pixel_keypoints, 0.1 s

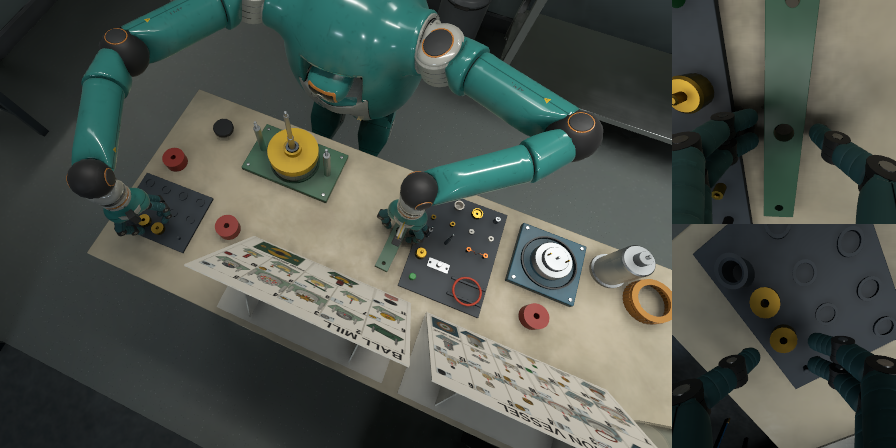R -443 -3 906, 0 34 94, 78 -58 21, 41, tips 0 -30 145, 12 29 147, -12 29 147. L 160 15 952, 0 34 94, -89 -43 15, 44, tips 0 31 145, 12 -30 147, -12 -30 147. Base. Camera 917, 0 -34 -94

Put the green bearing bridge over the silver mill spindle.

R289468499303509499327485500t500499500i500500500m500500500 L571481501552500500573514502t500496500i500504500m500504500 B500500500
